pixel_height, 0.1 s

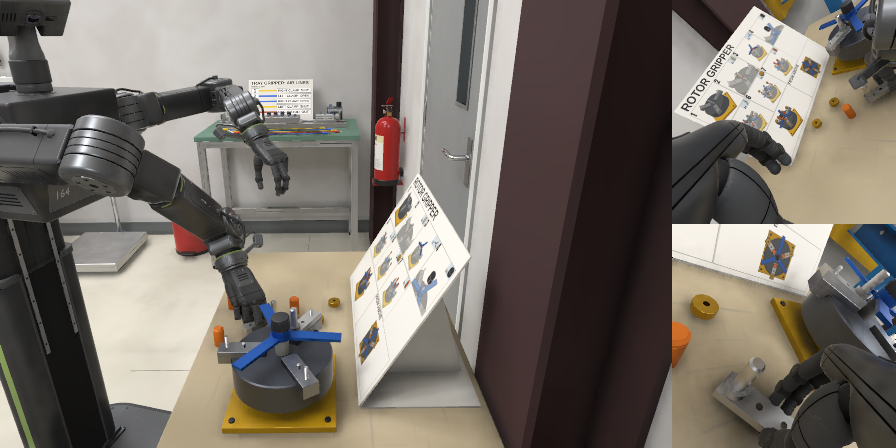R -166 520 766, 0 100 0, 59 0 -81, 17, tips 13 22 104, 20 52 105, 6 52 105, -8 34 52, -18 33 47. L -161 329 1049, 0 100 0, -77 0 64, 55, tips 13 -5 104, 20 -73 106, 6 -73 105, -8 -34 56, -18 -33 50. Base. Camera 542, 0 38 93, 100 1 0

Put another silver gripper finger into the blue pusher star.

R252303067500487500485t502520493i498490496m499490496r500500498l500500498 L269187213500500500501t500500500i500500500m499500500l500500500 B500500500
